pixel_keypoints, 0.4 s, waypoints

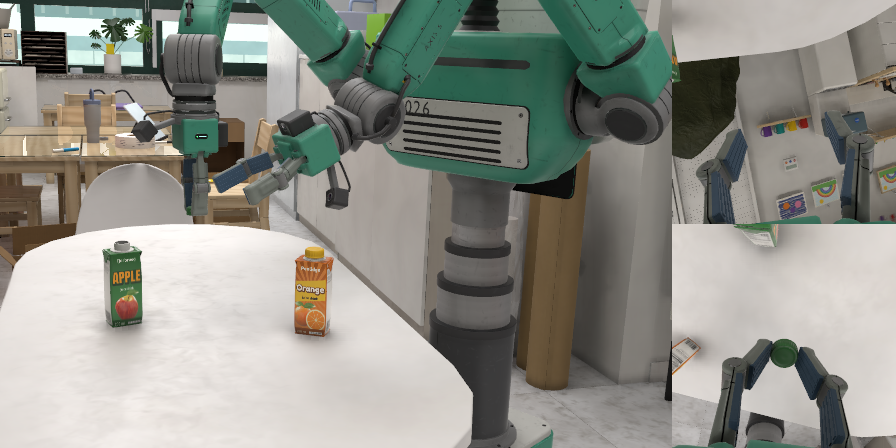R -212 -28 1242, -2 98 22, -42 -21 88, 27. L -123 -45 1018, -77 50 -39, 54 19 -82, 76. Base. Camera 401, 3 -98 -22

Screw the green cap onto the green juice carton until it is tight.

R296354434300482445294479425 L468383511 B500500500
